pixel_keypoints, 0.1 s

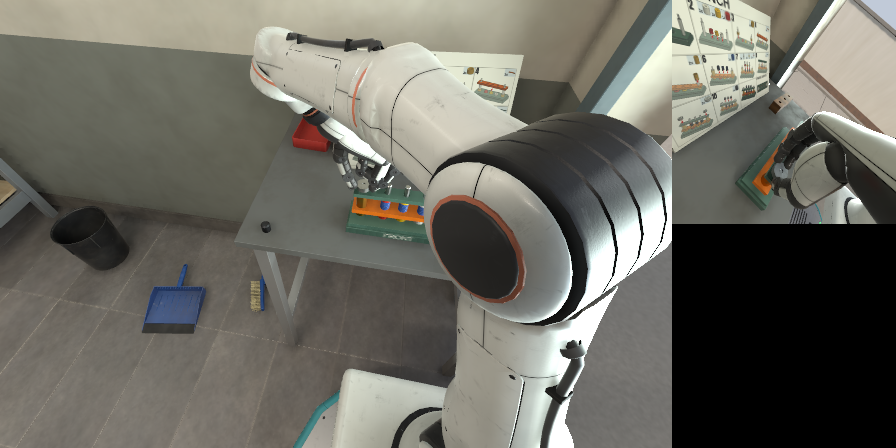R 59 -94 675, 2 63 77, 100 -3 0, 22, tips 19 45 176, 34 87 178, 10 88 179, -14 61 80, -31 59 72. Base. Camera 597, 0 -63 -78

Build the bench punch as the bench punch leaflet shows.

R530363501520433503532435500t510520494i498490497m498490495r500500500l501500500 B500500500
